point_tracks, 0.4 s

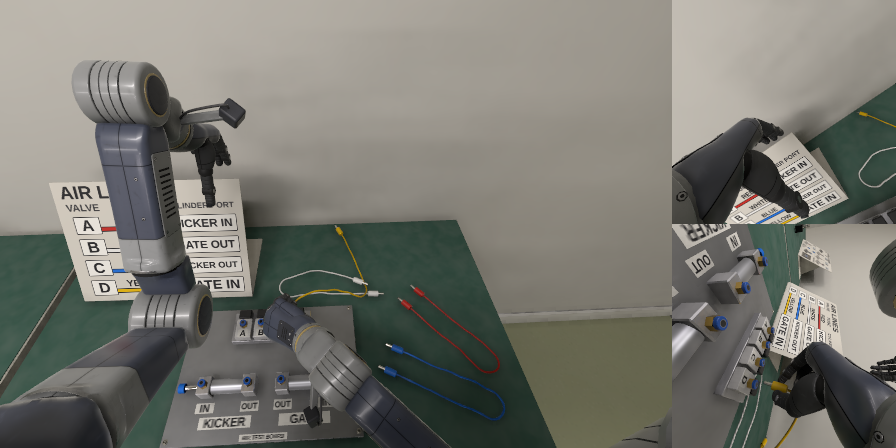R -91 187 635, 8 -8 99, -98 -18 7, 3, tips 15 33 124, 16 58 126, 7 44 68, -10 41 61, -21 40 55. L -219 -84 555, 0 68 73, 5 73 -68, 96, tips 15 12 123, 21 -106 124, 4 -106 125, -13 -107 122, -28 -104 102. Base. Camera 695, 0 -68 -74
0: (276.3, 338.0, 0.516)
1: (297.3, 312.8, 0.634)
2: (286.6, 310.6, 0.636)
3: (0.015, 0.033, 0.124)
4: (0.016, 0.058, 0.126)
5: (0.007, 0.044, 0.068)
6: (-0.010, 0.041, 0.061)
7: (-0.021, 0.040, 0.055)
10: (194.3, 116.7, 0.467)
11: (209.2, 199.0, 0.516)
12: (223.0, 159.1, 0.594)
13: (0.015, 0.012, 0.123)
14: (0.021, -0.106, 0.124)
15: (0.004, -0.106, 0.125)
16: (-0.013, -0.107, 0.122)
17: (-0.028, -0.104, 0.102)
base: (0.000, 0.000, 0.000)

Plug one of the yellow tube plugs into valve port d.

0: (276.3, 338.0, 0.516)
1: (296.6, 312.6, 0.634)
2: (287.4, 310.7, 0.635)
3: (0.015, 0.037, 0.123)
4: (0.016, 0.053, 0.124)
